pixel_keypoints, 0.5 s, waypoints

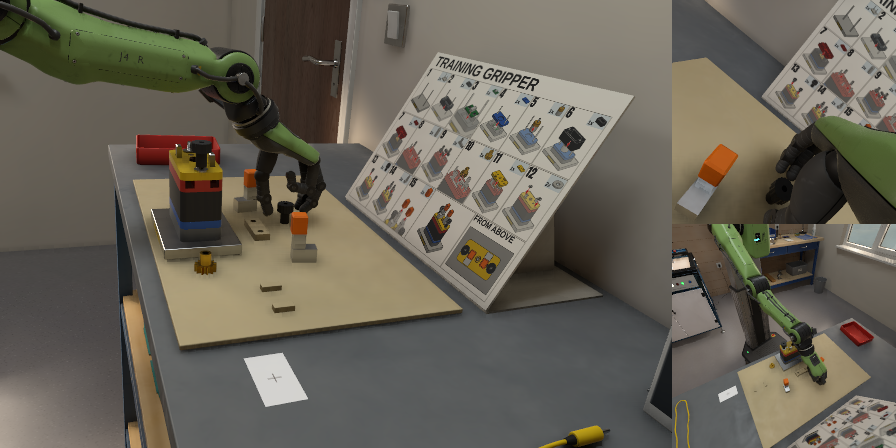R -77 -29 904, -10 93 36, 86 -11 50, 40, tips 15 19 124, 23 74 126, 6 75 126, -10 40 64. Base. Camera 340, 9 -93 -36

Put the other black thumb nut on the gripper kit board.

R452326483428447482466443485t500500500i500500500m500500499r500500502 B500500500
